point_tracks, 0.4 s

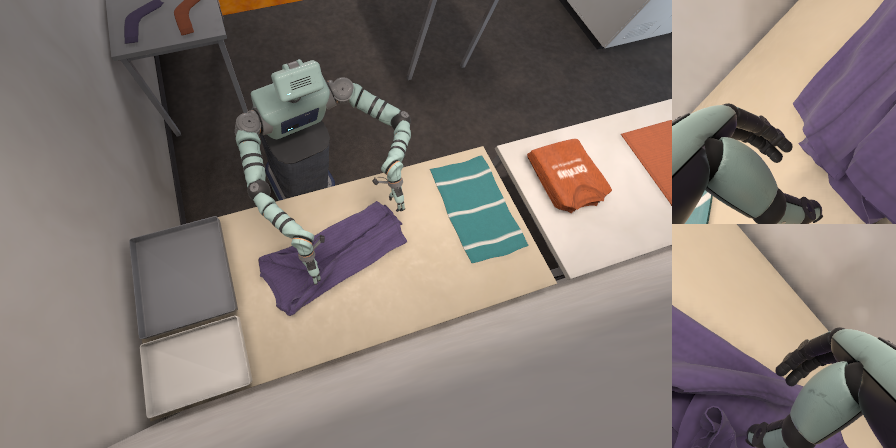R -89 205 1346, -3 34 94, 30 90 -32, 48, tips 12 9 104, 18 69 105, 4 69 105. L 269 -91 1469, -3 34 94, -52 -81 28, 48, tips 12 -9 105, 18 -69 105, 3 -69 106. Base. Camera 1430, 3 -34 -94
0: (312.8, 265.6, 1.233)
1: (311.7, 264.2, 1.357)
2: (316.2, 279.6, 1.335)
3: (0.012, 0.009, 0.104)
4: (0.018, 0.069, 0.105)
5: (0.004, 0.069, 0.105)
10: (399.2, 192.0, 1.356)
11: (389.4, 197.4, 1.479)
12: (397.8, 209.1, 1.460)
13: (0.012, -0.009, 0.105)
14: (0.018, -0.069, 0.105)
15: (0.003, -0.069, 0.106)
base: (0.000, 0.000, 0.000)

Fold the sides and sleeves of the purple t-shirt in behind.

0: (312.4, 264.2, 1.234)
1: (311.3, 263.0, 1.358)
2: (315.9, 278.3, 1.336)
3: (0.012, 0.008, 0.104)
4: (0.018, 0.070, 0.105)
5: (0.004, 0.070, 0.105)
10: (398.9, 191.7, 1.357)
11: (389.1, 197.1, 1.479)
12: (397.5, 208.9, 1.460)
